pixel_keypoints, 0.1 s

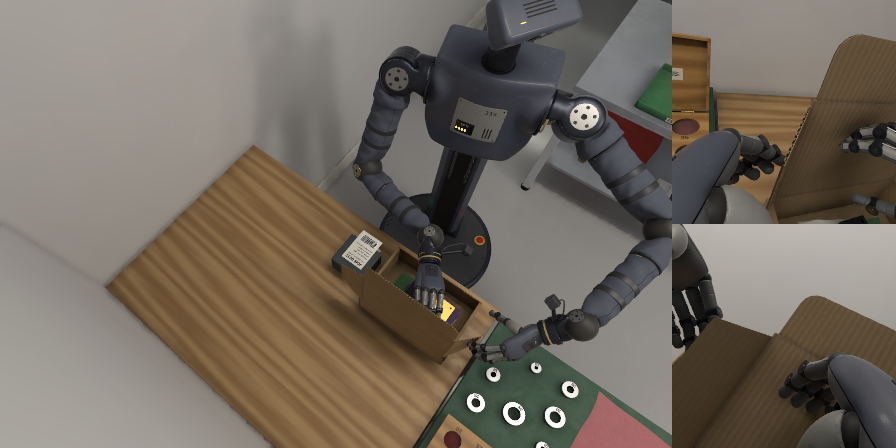R 256 245 1190, -7 98 16, -10 15 -98, 67, tips 15 6 125, 21 88 126, 4 87 126, -12 88 121, -27 89 109. L 375 270 1141, -57 -13 81, 62 -72 32, 89, tips 15 5 125, 22 -98 125, 4 -99 125, -13 -100 122, -28 -99 105. Base. Camera 1386, -5 -44 -89

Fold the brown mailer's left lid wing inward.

R599572500592628503596647496t500500500i500501500m500501500r500502500l499500500 L687677505655630503634676506t500500500i500505501m500500500r500500500l500500500 B500500500
